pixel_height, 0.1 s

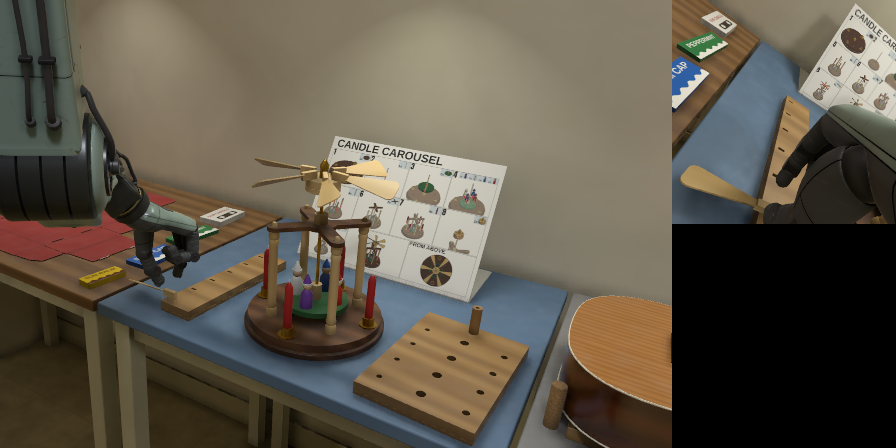R -278 459 957, 5 100 6, 63 -8 77, 9, tips 19 36 148, 21 77 150, 8 52 89, -13 48 79. Base. Camera 527, 2 34 94, 100 -7 0

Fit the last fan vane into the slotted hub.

R168276060500500500501t500500500i499500500m500500500r500500500 B500500500
